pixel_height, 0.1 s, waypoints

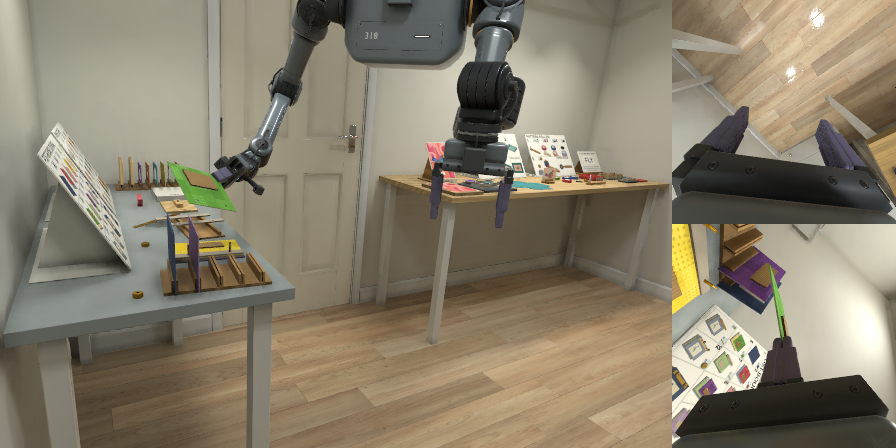R -299 209 1133, -16 1 -99, 70 -70 -12, 1. L 229 169 717, 0 100 0, 95 0 -31, 94. Base. Camera 397, 2 27 96, 100 -6 0

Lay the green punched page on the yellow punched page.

R219181175492517481499 L465214227 B500500500
